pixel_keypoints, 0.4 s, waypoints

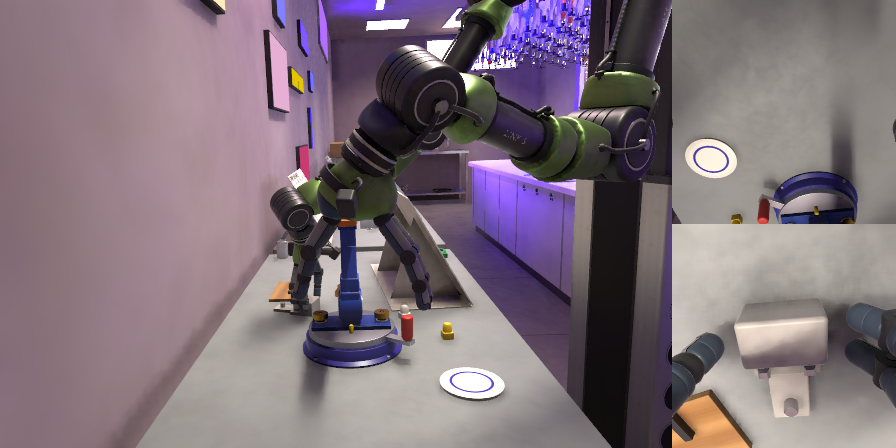R -62 174 1169, 4 98 18, -35 19 -92, 71, tips 0 -45 146, 12 44 146, -12 44 147. L 28 78 581, 4 98 18, -96 -1 27, 126, tips 0 75 145, 12 -74 147, -12 -74 147. Base. Camera 415, -4 -98 -18

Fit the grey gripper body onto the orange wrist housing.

R470539501480604504465623498t500500500i500500500m500500500 L520446500465594500586602500 B500500500
